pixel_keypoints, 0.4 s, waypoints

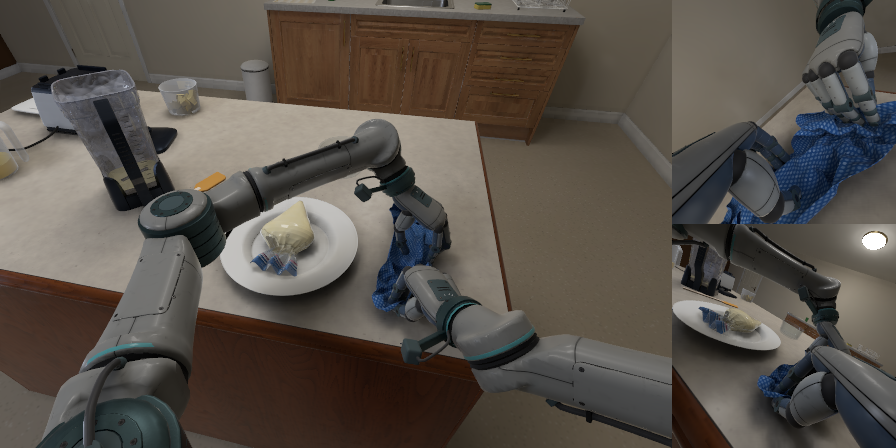R 102 132 580, -28 47 84, -9 -88 46, 0, tips 15 42 123, 21 53 121, 5 49 124, -12 47 120, -28 50 106. L 159 55 671, -1 80 60, -91 -26 33, 33, tips 15 -25 122, 21 -73 123, 4 -73 123, -13 -73 120, -27 -75 107. Camera 1420, 0 -74 -68

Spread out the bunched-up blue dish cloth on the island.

R596580501t501515494i499493497m500495497r500500500l500501500 L593465501554531515612556485t502552493i500470496m500468500r500468500l499473491
